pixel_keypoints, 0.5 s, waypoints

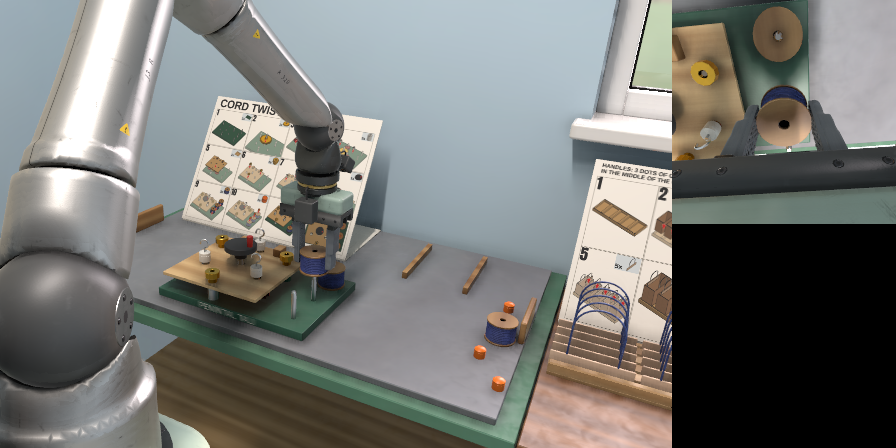R -35 56 997, -4 93 37, 89 20 -40, 48. Base. Camera 539, 5 -93 -38

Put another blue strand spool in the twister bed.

R480453502464548500493559504 B500500500
